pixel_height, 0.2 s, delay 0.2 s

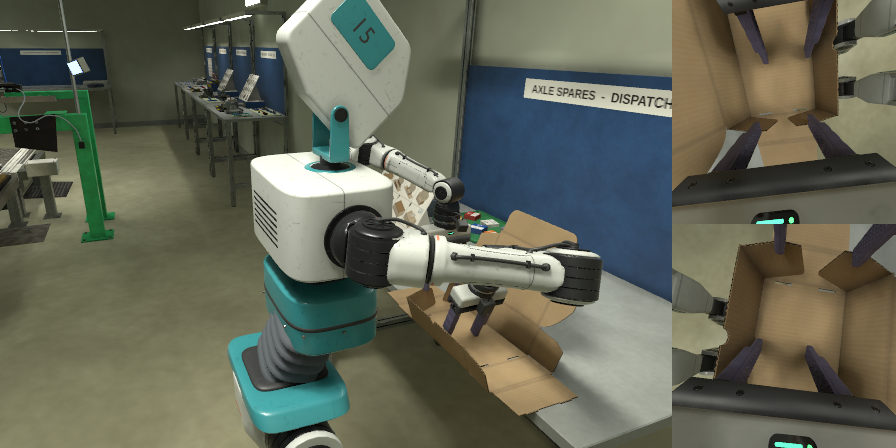R 315 682 1083, -13 94 32, 93 0 38, 80. L 287 604 1213, 0 100 0, -92 0 -38, 87. Base. Camera 700, 0 34 94, 100 0 0

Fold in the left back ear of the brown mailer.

R459337008499500500501 L441289076500501501473 B500500500
